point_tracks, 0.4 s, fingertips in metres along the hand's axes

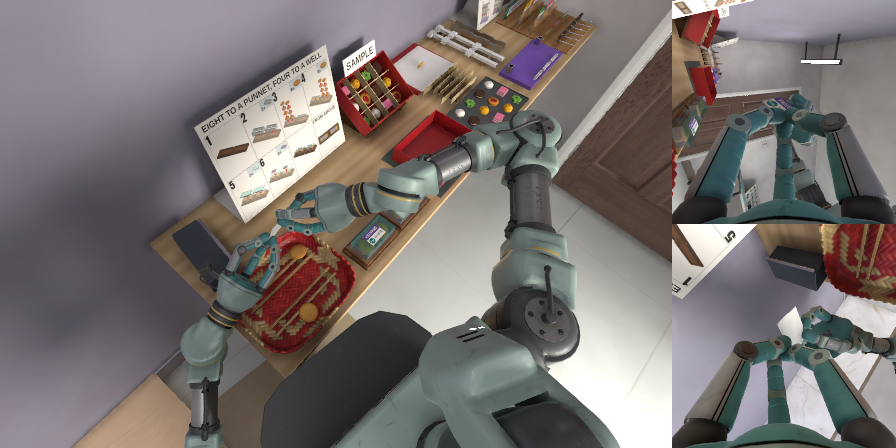R -101 -9 737, -88 21 43, 3 92 -39, 3, tips 0 1 144, -12 6 140, -9 -10 145. L -135 33 749, 50 -86 10, -61 -43 -66, 0, tips 0 8 145, 6 -3 144, -6 -3 145. Base. Camera 873, 5 -53 -85
0: (337.2, 204.5, 0.685)
1: (283.7, 213.1, 0.742)
2: (283.4, 223.8, 0.733)
3 thumb: (0.000, 0.001, 0.144)
4 index: (-0.012, 0.006, 0.140)
5 middle: (-0.009, -0.010, 0.145)
10: (235.8, 292.1, 0.738)
11: (263.7, 237.3, 0.743)
12: (271.0, 241.4, 0.756)
13 thumb: (0.000, 0.008, 0.145)
14 index: (0.006, -0.003, 0.144)
15 middle: (-0.006, -0.003, 0.145)
base: (0.000, 0.000, 0.000)

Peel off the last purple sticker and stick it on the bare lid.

0: (337.2, 204.5, 0.685)
1: (283.7, 212.6, 0.742)
2: (283.4, 224.3, 0.733)
3 thumb: (0.000, 0.007, 0.140)
4 index: (-0.009, -0.006, 0.138)
5 middle: (0.010, -0.006, 0.137)
13 thumb: (0.000, 0.004, 0.142)
14 index: (-0.001, 0.000, 0.140)
15 middle: (0.002, 0.002, 0.140)
